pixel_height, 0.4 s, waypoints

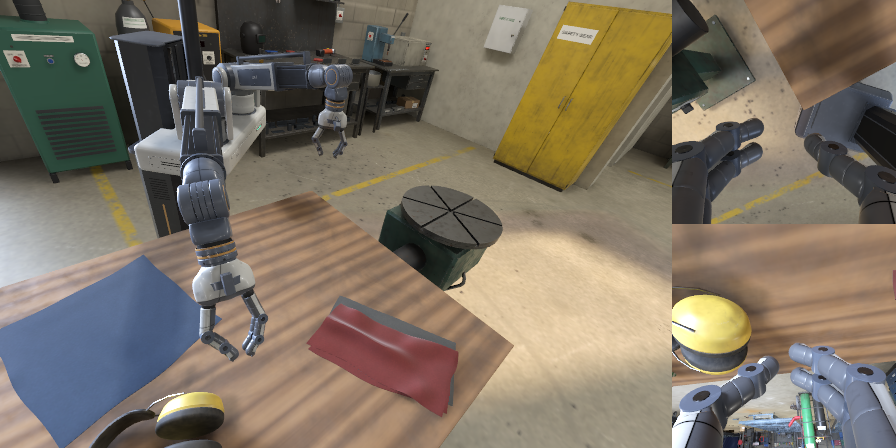R -92 485 282, 31 81 -49, 85 0 52, 8, tips 0 -13 146, 12 12 147, -12 13 147. L 35 440 1001, 0 100 0, -99 0 -16, 34, tips 0 26 145, 12 -25 147, -12 -26 147. Camera 609, 8 60 80, 99 -14 0

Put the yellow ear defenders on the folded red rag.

R223356122500519501578t500457500i500543500m500543500 L327151169500500500501t500500500i500500499m500500500
